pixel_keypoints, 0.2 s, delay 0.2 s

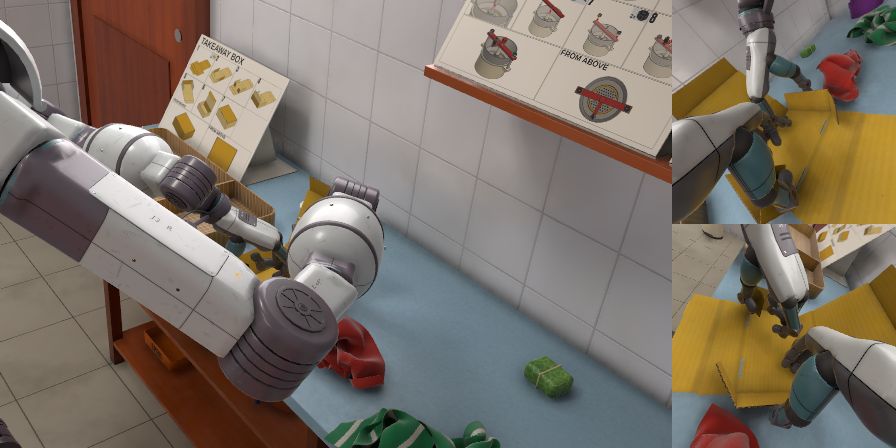R -32 149 1456, 1 96 29, -34 -27 90, 70, tips 21 13 153, 30 103 154, 6 104 155. L -153 117 1503, 2 86 52, -99 8 -8, 29, tips 24 -24 134, 24 -92 135, 8 -55 93. Base. Camera 893, 8 -86 -50

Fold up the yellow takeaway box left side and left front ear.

R481530504490631500475605504t500500500i500510500m500500500 L419500495413578496435575495t500499500i500500501m500500500 B500500500
